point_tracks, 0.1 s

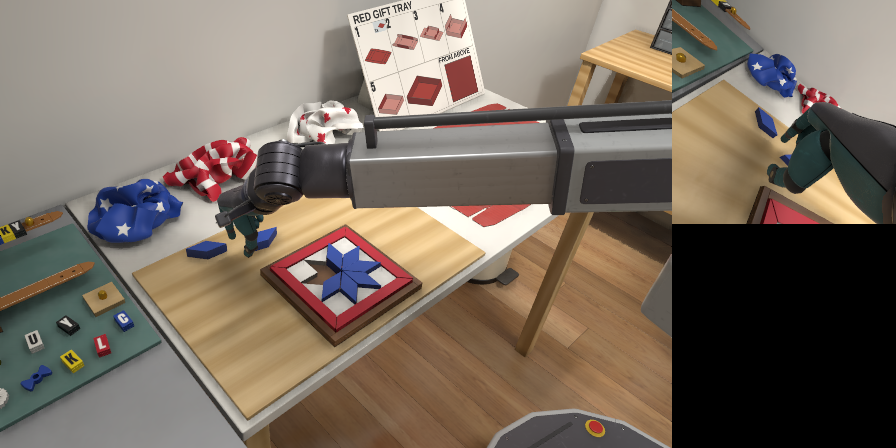R -165 29 924, -4 76 65, -61 -53 58, 19, tips 15 21 122, 16 74 123, 6 36 87, -8 31 78, -18 32 70. Base. Camera 1492, 4 -77 -64
0: (233.5, 183.5, 0.846)
1: (244.8, 246.5, 0.912)
2: (233.1, 233.9, 0.935)
3: (0.015, 0.021, 0.122)
4: (0.016, 0.074, 0.123)
5: (0.006, 0.036, 0.087)
6: (-0.008, 0.031, 0.078)
7: (-0.018, 0.032, 0.070)
base: (0.000, 0.000, 0.000)

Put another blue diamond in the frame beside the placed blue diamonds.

0: (206.0, 182.1, 0.868)
1: (218.4, 243.4, 0.935)
2: (208.1, 231.1, 0.958)
6: (-0.009, 0.031, 0.077)
